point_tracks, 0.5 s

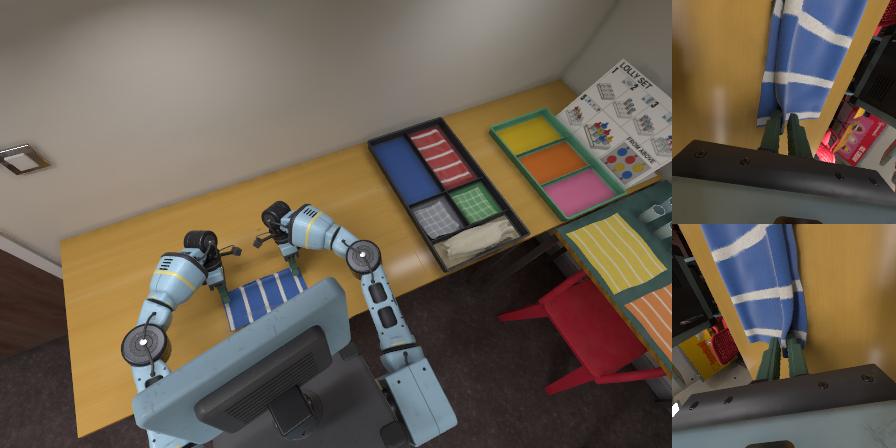R -137 154 1153, 21 87 45, -35 -36 87, 12. L -349 234 1101, 21 87 45, 34 36 -87, 12. Base. Camera 1943, 4 -46 -89
0: (283.7, 238.6, 1.100)
1: (295.0, 271.5, 1.139)
2: (292.6, 266.9, 1.167)
10: (211.1, 265.8, 1.048)
11: (225.6, 299.2, 1.088)
12: (224.9, 293.8, 1.115)
base: (0.000, 0.000, 0.000)

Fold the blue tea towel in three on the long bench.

0: (283.0, 235.8, 1.088)
1: (294.8, 269.8, 1.124)
2: (291.6, 263.6, 1.161)
10: (208.9, 262.7, 1.036)
11: (223.7, 297.4, 1.072)
12: (222.8, 290.1, 1.108)
